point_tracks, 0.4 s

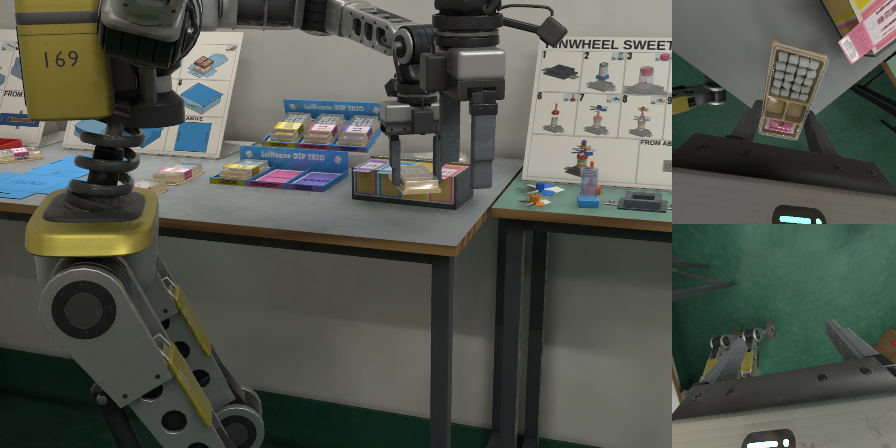R 134 -64 946, 2 96 29, 13 28 -95, 110. L 130 -77 1463, 2 96 29, 99 -6 14, 56. Base. Camera 435, -2 -96 -29
0: (465.9, 44.7, 0.911)
1: (447.8, 149.0, 1.008)
2: (481.4, 176.3, 0.884)
10: (416.3, 101.1, 1.429)
11: (438.8, 174.2, 1.469)
12: (392.5, 176.6, 1.458)
base: (0.000, 0.000, 0.000)

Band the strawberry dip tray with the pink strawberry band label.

0: (465.9, 44.6, 0.911)
1: (447.7, 148.9, 1.008)
2: (481.4, 176.1, 0.884)
10: (412.5, 125.6, 1.454)
11: (431.2, 195.5, 1.503)
12: (392.4, 200.9, 1.474)
